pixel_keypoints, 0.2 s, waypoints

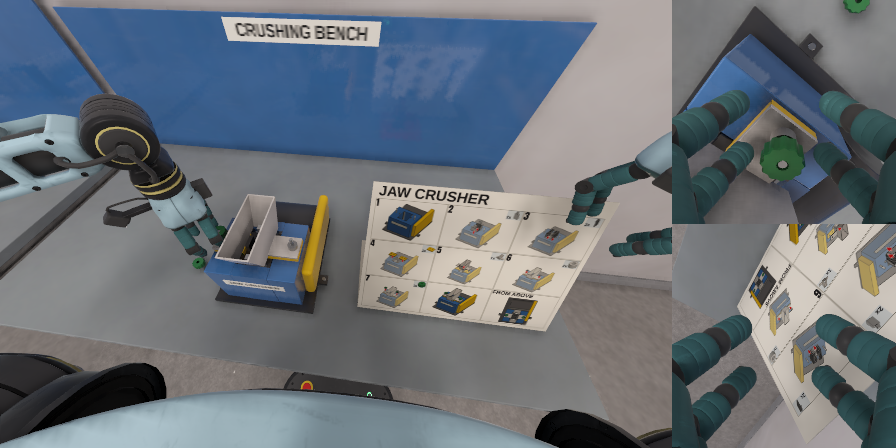R 355 3 291, 1 61 79, -42 -72 55, 36, tips 19 -26 131, 19 26 131, -19 26 131, -19 -26 131. L -254 24 442, 0 60 80, -55 -67 50, 40, tips 19 28 131, 19 -28 131, -19 -28 131, -19 28 131. Camera 548, 0 -61 -79

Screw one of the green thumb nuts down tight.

R881380500797529495746478504t500500501i500500500m500500500r500501500 L336453500370509484373525516t500490498i500514497m500514497r500486497
